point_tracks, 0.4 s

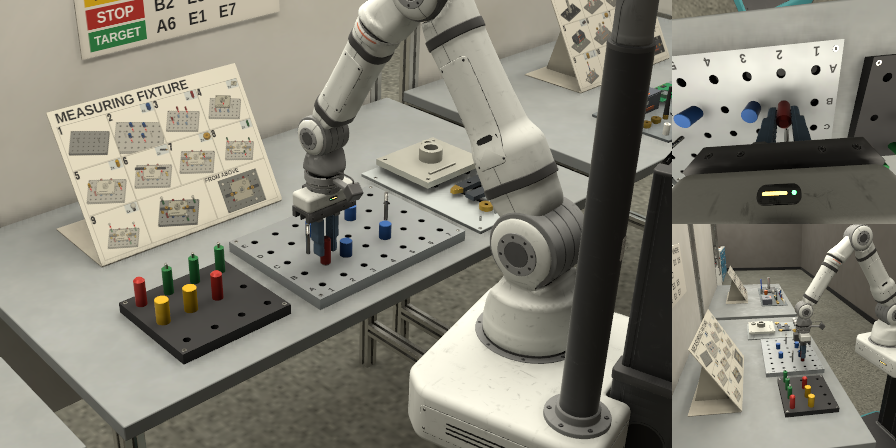R -20 40 1779, 1 88 47, -75 32 -58, 19. Camera 949, 0 -88 -48
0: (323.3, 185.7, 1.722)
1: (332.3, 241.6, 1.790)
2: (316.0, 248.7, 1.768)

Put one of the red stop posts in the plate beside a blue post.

0: (323.3, 189.0, 1.725)
1: (328.4, 246.3, 1.788)
2: (320.0, 250.0, 1.776)
